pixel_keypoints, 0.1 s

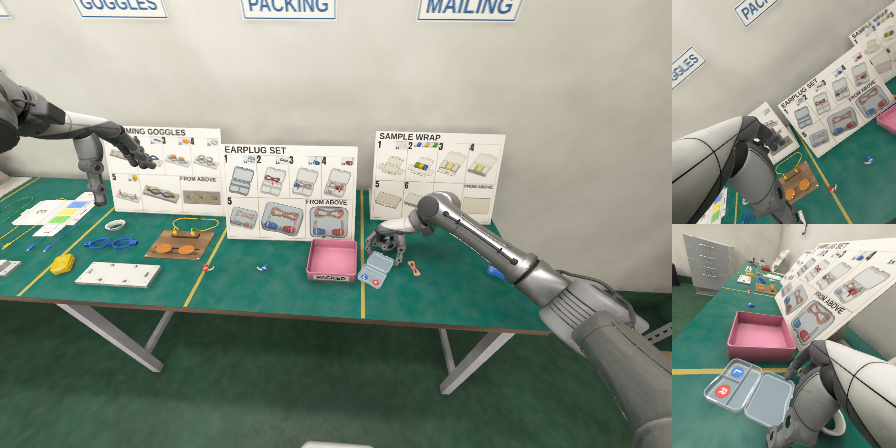R 140 100 785, -17 88 44, -85 -36 39, 46, tips 11 7 134, 17 90 132, 7 47 77, -11 44 69. L -394 -84 485, 0 73 68, -6 68 -73, 104, tips 9 10 133, 25 -112 135, 6 -113 135, -11 -113 131. Base. Head 3 43. Camera 627, 0 -73 -68

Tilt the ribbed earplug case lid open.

R554496490553551503537542493t500507499i500495498m500500497r500500498 L249335500268462500311407500 B500500500
